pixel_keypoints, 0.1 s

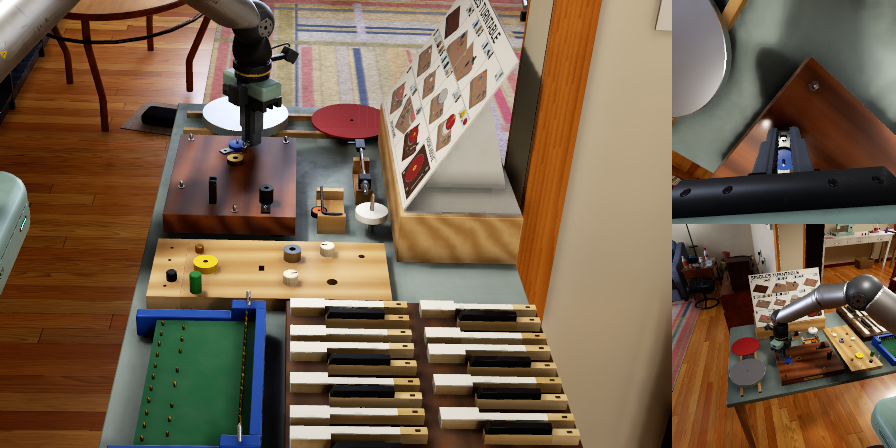R -158 -164 1915, -5 86 51, 72 39 -58, 13. Base. Camera 1673, 5 -86 -51

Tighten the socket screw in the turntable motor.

R416279500412366498419370502 B500500500
